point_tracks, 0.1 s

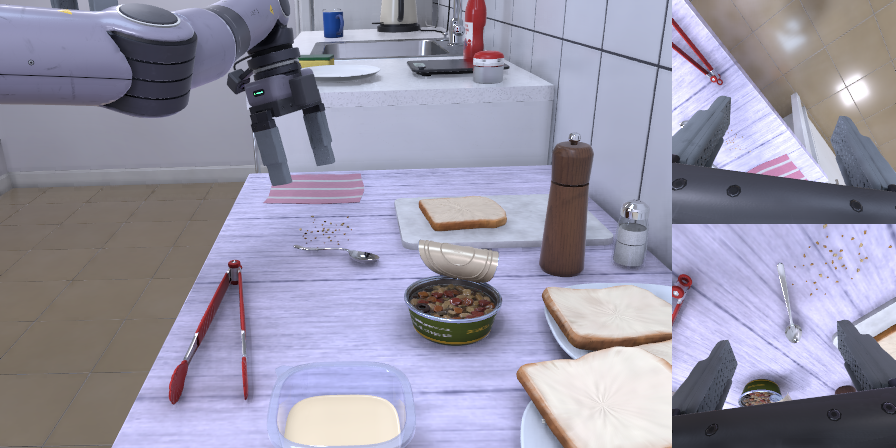R -45 -79 857, 25 94 22, 53 -32 78, 94. L -301 -223 770, 3 93 36, -70 -24 68, 94. Camera 363, -3 -93 -36
0: (278.1, 76.7, 0.831)
1: (276.8, 175.6, 0.813)
2: (324.9, 154.5, 0.902)
10: (70.2, -67.5, 0.727)
11: (69.3, 38.7, 0.809)
12: (109.7, 42.5, 0.732)

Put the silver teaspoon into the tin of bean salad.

0: (278.2, 77.5, 0.831)
1: (279.3, 175.3, 0.817)
2: (323.2, 156.0, 0.898)
10: (70.3, -67.5, 0.727)
11: (69.4, 38.7, 0.809)
12: (109.8, 42.4, 0.732)
